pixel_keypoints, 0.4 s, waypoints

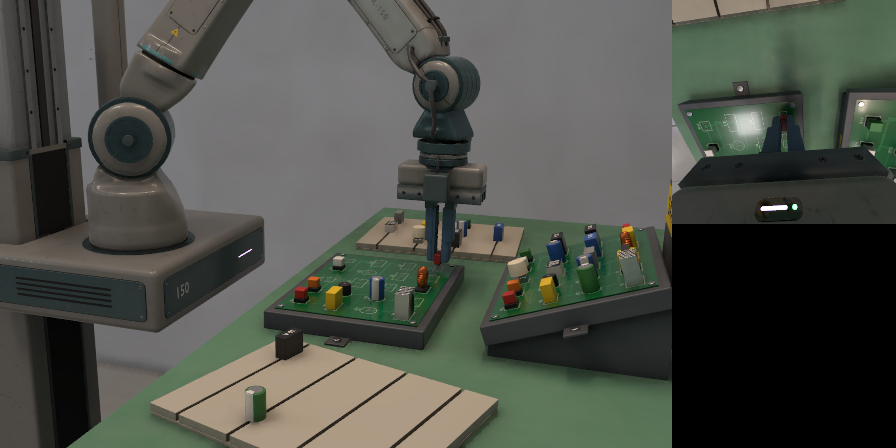R 140 38 1013, -1 97 24, 94 9 -32, 8. Camera 327, 1 -97 -24

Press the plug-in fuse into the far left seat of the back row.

R604423503593551502608553505
